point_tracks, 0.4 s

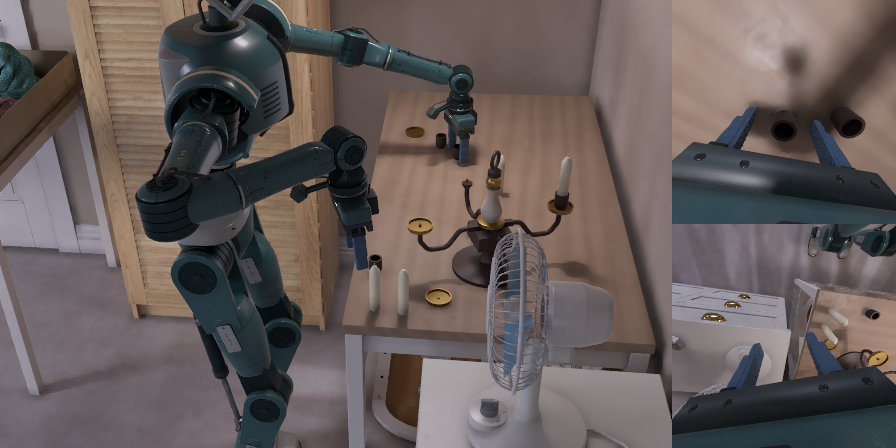R 37 48 1504, 12 83 55, -22 -52 83, 60. L 329 -198 2308, 4 84 54, -23 -52 82, 76. Base. Camera 1940, -3 -84 -54
0: (348.2, 192.9, 1.438)
1: (361.4, 263.2, 1.471)
2: (350.5, 238.3, 1.537)
10: (458.6, 109.5, 2.242)
11: (450.7, 141.9, 2.347)
12: (462.9, 158.0, 2.268)
base: (0.000, 0.000, 0.000)

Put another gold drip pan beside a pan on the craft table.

0: (348.3, 193.0, 1.438)
1: (361.5, 263.2, 1.471)
2: (350.6, 238.4, 1.537)
10: (459.0, 102.9, 2.233)
11: (451.0, 135.8, 2.338)
12: (463.3, 151.8, 2.259)
